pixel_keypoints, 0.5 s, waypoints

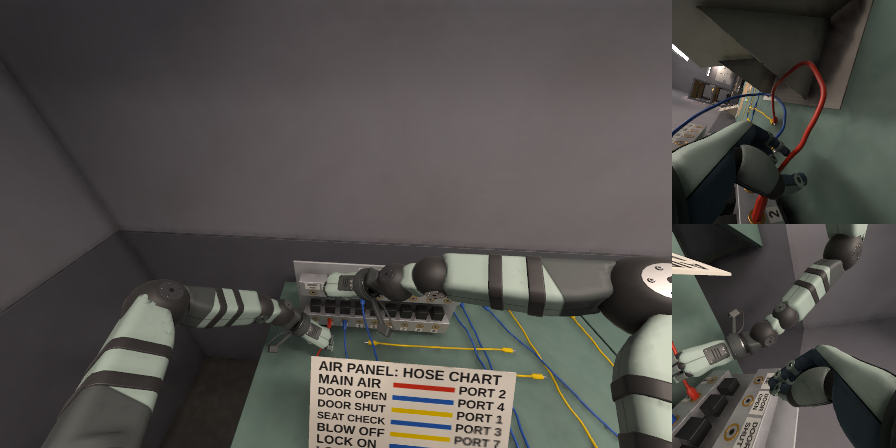R -1 180 570, -10 44 89, -98 -18 -2, 0, tips 12 37 104, 20 42 105, 6 43 105, -8 36 47. L -39 383 705, 17 65 74, -92 -17 35, 17, tips 13 -18 104, 12 -60 105, 6 -37 62, -8 -34 55. Base. Camera 1595, 0 -82 -58

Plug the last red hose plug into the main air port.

R504590499t501509497i499495498m500496498r500500500 L478664500483678497491683502t500494500i500504500m500500500r500500500 B500500500
